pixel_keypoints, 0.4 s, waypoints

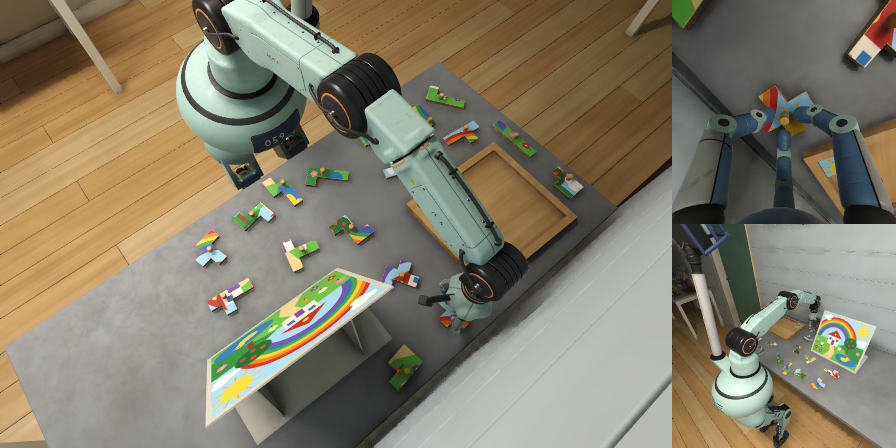R 257 179 902, 2 42 91, 37 -85 38, 25, tips 0 -20 146, 18 10 146, -18 10 146. Base. Camera 932, -2 -42 -91

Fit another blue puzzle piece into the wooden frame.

R634602507617638507621613505t500500500i500500500m500500500
